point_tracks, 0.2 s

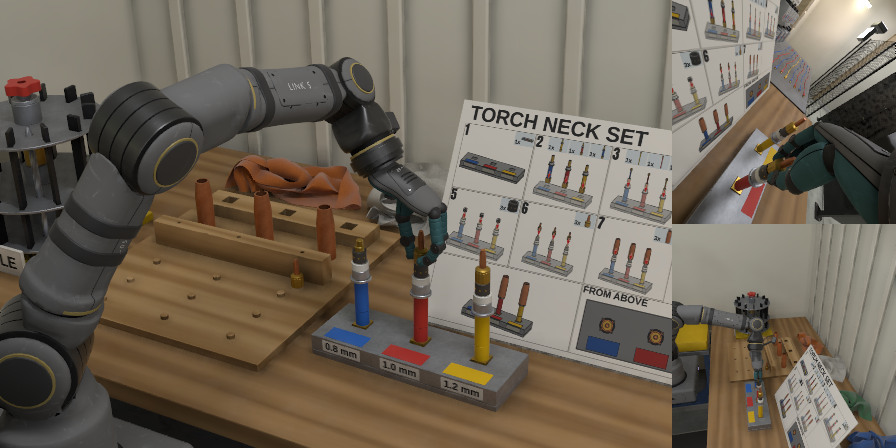R 101 35 1351, 3 88 47, 76 28 -59, 9, tips 12 28 105, 19 52 106, 3 49 105. Base. Camera 792, -5 -89 -45
0: (419.1, 161.3, 1.295)
1: (409.2, 248.3, 1.359)
2: (428.8, 255.5, 1.342)
3: (0.012, 0.028, 0.105)
4: (0.019, 0.052, 0.106)
5: (0.003, 0.049, 0.105)
base: (0.000, 0.000, 0.000)

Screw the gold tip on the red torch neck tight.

0: (417.0, 160.1, 1.296)
1: (416.7, 247.8, 1.359)
2: (421.5, 255.2, 1.341)
3: (0.017, 0.040, 0.101)
4: (0.018, 0.042, 0.103)
5: (0.004, 0.046, 0.103)
